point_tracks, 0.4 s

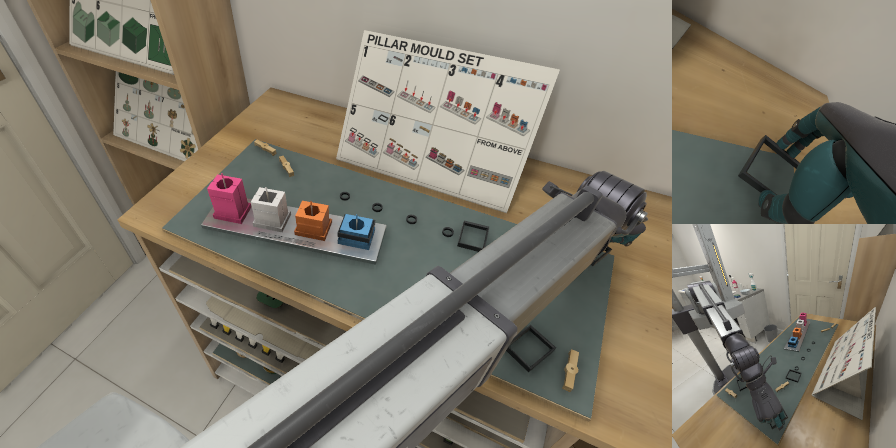R 476 38 831, 4 66 75, 80 -48 38, 48, tips 15 16 122, 23 79 123, 6 78 123, -8 28 65, -17 31 57. Base. Camera 710, -3 -67 -74
0: (617.2, 198.0, 0.741)
1: (578.6, 252.0, 0.818)
2: (599.5, 234.3, 0.843)
3: (0.015, 0.016, 0.122)
4: (0.023, 0.079, 0.123)
5: (0.006, 0.078, 0.123)
6: (-0.008, 0.028, 0.065)
7: (-0.017, 0.031, 0.057)
base: (0.000, 0.000, 0.000)

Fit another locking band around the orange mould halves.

0: (597.4, 180.1, 0.720)
1: (563.2, 235.7, 0.799)
2: (578.3, 220.8, 0.821)
3: (0.016, 0.033, 0.118)
4: (0.023, 0.073, 0.122)
5: (0.006, 0.066, 0.120)
6: (-0.009, 0.028, 0.064)
7: (-0.016, 0.031, 0.057)
